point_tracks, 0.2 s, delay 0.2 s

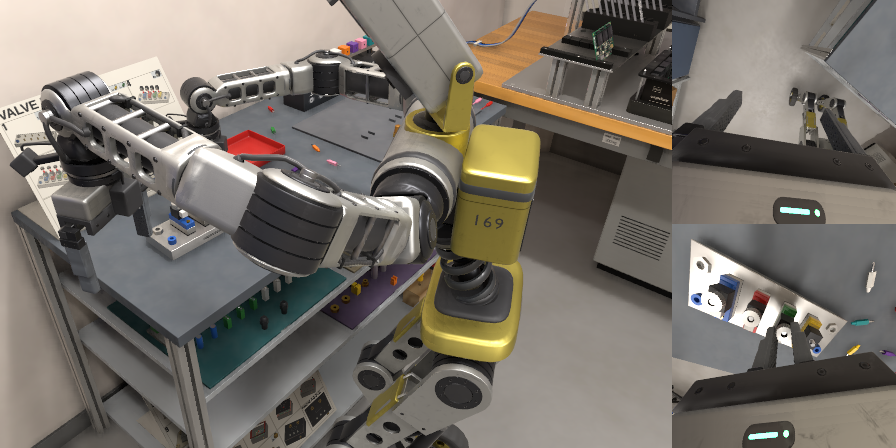R -280 -90 1331, -1 81 59, 5 -59 81, 20. L -283 39 778, -1 81 59, 30 -56 77, 110. Base. Camera 805, 1 -81 -59
0: (202.8, 133.9, 1.261)
1: (207.1, 187.1, 1.315)
2: (211.1, 177.6, 1.347)
10: (96.2, 173.3, 0.708)
11: (144.6, 224.7, 0.828)
12: (86.1, 284.5, 0.728)
base: (0.000, 0.000, 0.000)

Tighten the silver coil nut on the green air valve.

0: (203.1, 134.0, 1.260)
1: (202.9, 184.8, 1.323)
2: (216.8, 180.1, 1.339)
10: (96.7, 173.2, 0.707)
11: (145.0, 224.6, 0.828)
12: (86.4, 284.4, 0.727)
